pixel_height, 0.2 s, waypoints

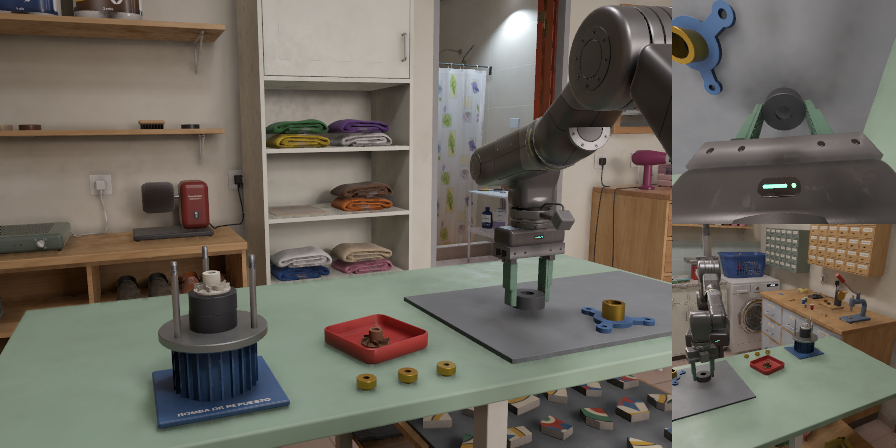R 323 277 935, 0 100 0, -94 0 -34, 57. Camera 318, 0 16 99, 100 1 0

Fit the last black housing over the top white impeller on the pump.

R525279069500500500492
